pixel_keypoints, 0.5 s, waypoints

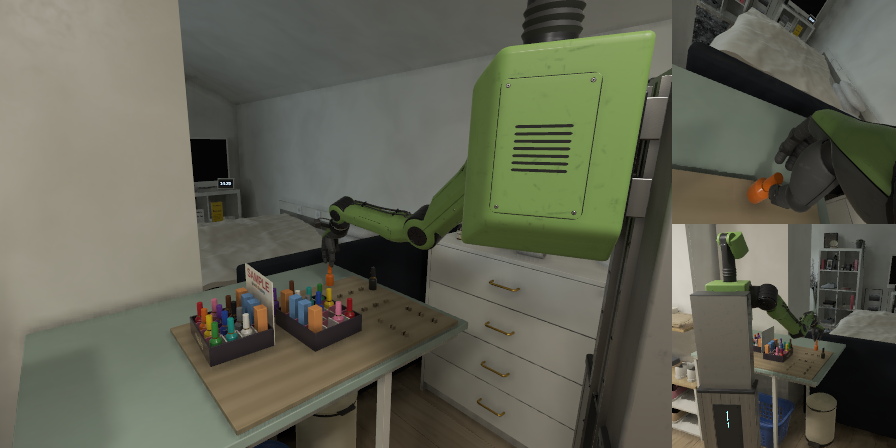R -21 126 1228, 0 98 22, -28 -21 94, 26, tips 15 27 124, 24 68 125, 6 68 125, -10 40 66. Base. Camera 1310, 0 -98 -22

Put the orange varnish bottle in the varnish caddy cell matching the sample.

R493507501494560507491556496t500508499i499492499m500491499r500500499 B500500500
